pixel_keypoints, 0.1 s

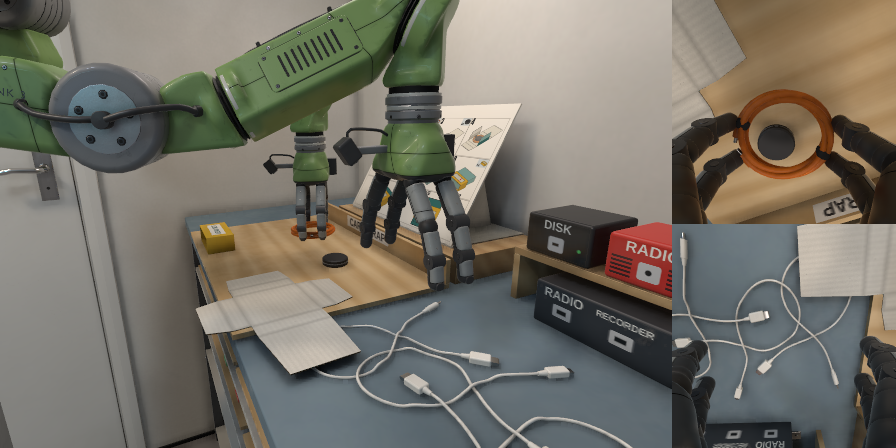R 87 34 477, 2 96 26, -40 -23 89, 126, tips 18 -74 147, 18 74 147, -18 74 147, -18 -74 147. L -44 4 812, 3 96 27, 1 -27 96, 79, tips 19 47 146, 18 -47 146, -18 -44 146, -18 46 146. Base. Camera 308, -3 -96 -27

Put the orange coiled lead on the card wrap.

R575387501612572501541517501t500500500i500500500m500500500r500500500 L464419434474505428460525442t500489499i500520498m500518498r500479498 B500500500
